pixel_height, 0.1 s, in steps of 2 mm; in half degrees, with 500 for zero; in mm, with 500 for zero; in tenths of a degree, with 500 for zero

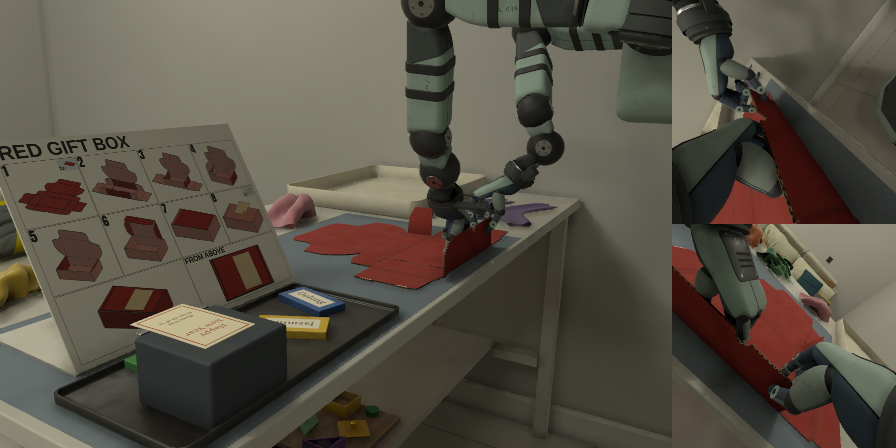R 305 298 1215, -9 99 -11, -85 -2 52, 0, tips 13 30 102, 14 50 103, 6 37 55, -9 34 50. L 230 328 1134, -7 100 4, -52 0 -85, 29, tips 12 -11 105, 13 -68 105, 5 -36 62, -9 -34 55. Base. Camera 1123, 0 23 97, 100 -1 0

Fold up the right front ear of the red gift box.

R477227413500500500499t500501500i500501500m500500500r500500500 L453262389500500499485t507490500i500502500m500500500r500500500 B500500500
